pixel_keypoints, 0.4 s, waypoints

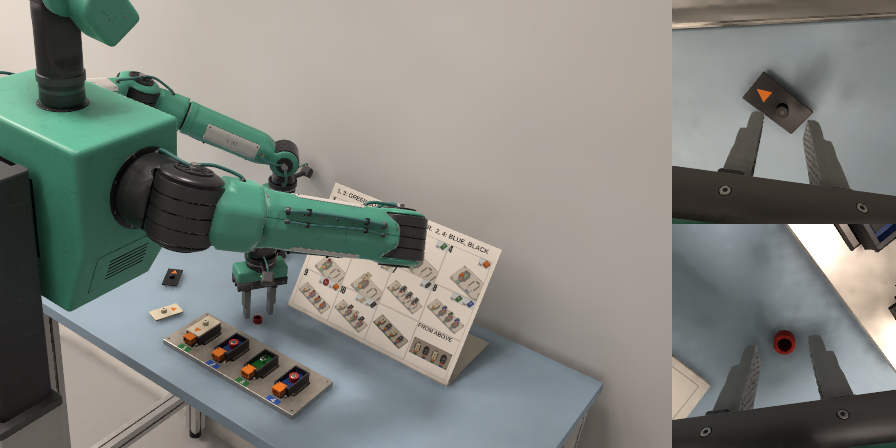R -171 189 1852, -9 86 49, -92 13 -38, 42. L -140 24 2094, -8 86 50, 65 43 -63, 35. Base. Camera 1126, 8 -87 -49

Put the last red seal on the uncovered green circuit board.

R423568504430633502413637507 L446449500 B500500500
